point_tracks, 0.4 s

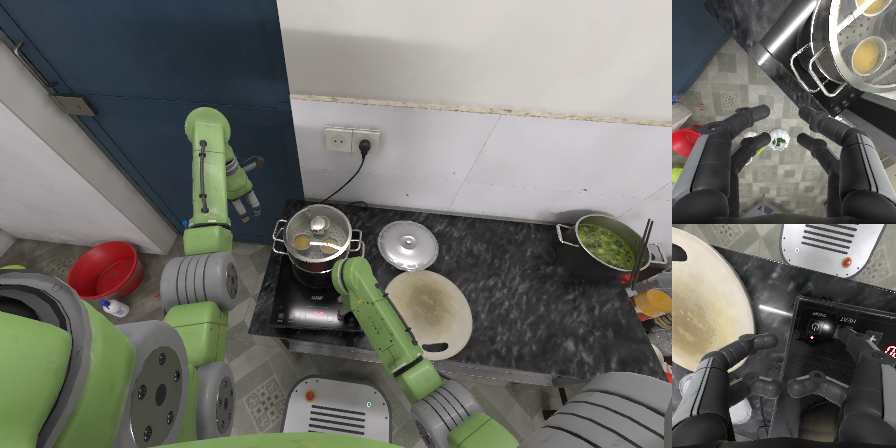R 79 251 831, 17 54 83, -98 21 7, 66, tips 18 -13 135, 18 69 147, -18 11 108, -18 -11 108. L -243 -37 754, 5 60 80, 63 60 -50, 31, tips 18 24 147, 18 -24 147, -18 -23 146, -18 24 147. Base. Camera 1668, 0 -56 -83
0: (357.4, 293.8, 0.731)
1: (375.6, 304.1, 0.828)
2: (347.5, 309.4, 0.833)
3: (0.018, -0.013, 0.135)
4: (0.018, 0.069, 0.147)
5: (-0.018, 0.011, 0.108)
6: (-0.018, -0.011, 0.108)
10: (229.9, 177.1, 0.659)
11: (250.0, 215.0, 0.742)
12: (241.3, 204.2, 0.767)
13: (0.018, 0.024, 0.147)
14: (0.018, -0.024, 0.147)
15: (-0.018, -0.023, 0.146)
16: (-0.018, 0.024, 0.147)
base: (0.000, 0.000, 0.000)

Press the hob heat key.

0: (357.1, 294.6, 0.737)
1: (375.1, 304.7, 0.834)
2: (347.3, 310.0, 0.840)
3: (0.018, -0.013, 0.134)
10: (230.0, 177.2, 0.658)
11: (250.1, 215.2, 0.741)
12: (241.2, 204.3, 0.767)
13: (0.018, 0.023, 0.147)
15: (-0.018, -0.024, 0.147)
16: (-0.018, 0.025, 0.146)
